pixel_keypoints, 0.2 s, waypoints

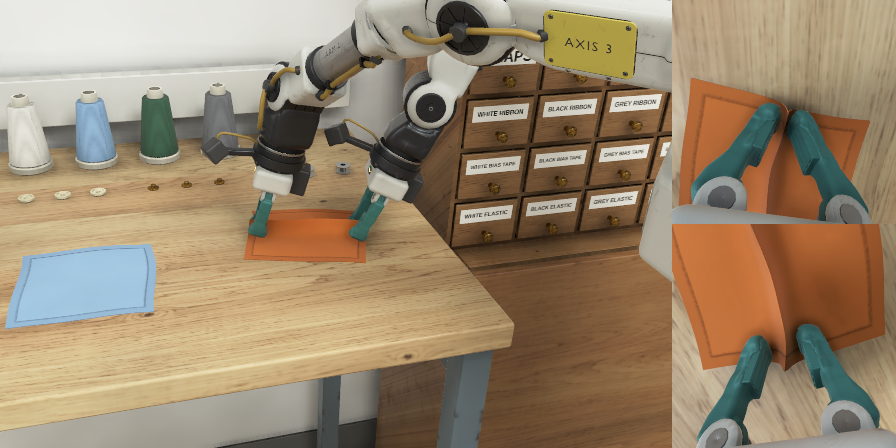R 33 0 1010, -44 80 41, -3 -47 88, 20. L -103 -1 1005, -29 85 44, -2 -47 88, 7. Camera 489, 3 -88 -47

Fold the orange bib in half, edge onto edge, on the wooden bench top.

R564385499524504504523489495 L447377500424491497422500503
